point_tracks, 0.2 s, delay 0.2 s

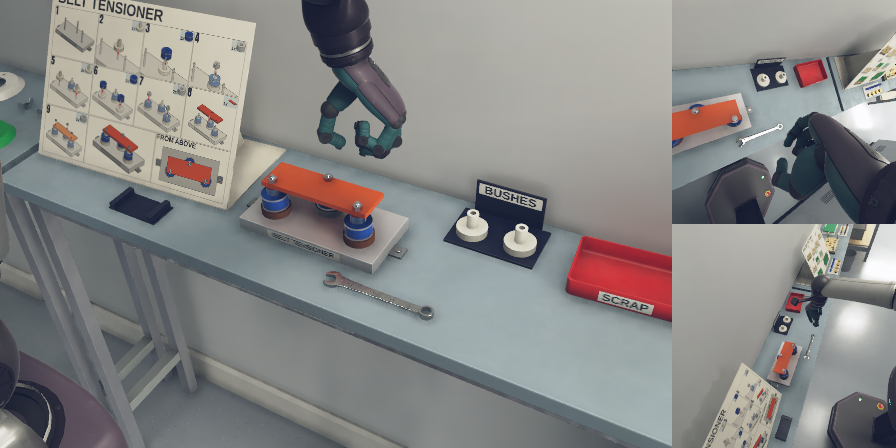R 16 -85 916, -36 78 51, 93 24 29, 9, tips 17 30 106, 18 64 108, 6 44 75, -10 40 66, -21 39 60. Base. Camera 1641, -6 -77 -64
0: (386.3, 66.8, 0.855)
1: (337.0, 150.8, 0.912)
2: (358.7, 157.0, 0.920)
3: (0.017, 0.030, 0.106)
4: (0.018, 0.064, 0.108)
5: (0.006, 0.044, 0.075)
6: (-0.010, 0.040, 0.066)
7: (-0.021, 0.039, 0.060)
base: (0.000, 0.000, 0.000)

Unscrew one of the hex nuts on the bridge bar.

0: (369.2, 36.7, 0.881)
1: (340.0, 122.3, 0.953)
2: (361.2, 128.5, 0.949)
4: (0.018, 0.063, 0.108)
5: (0.006, 0.044, 0.074)
6: (-0.010, 0.040, 0.065)
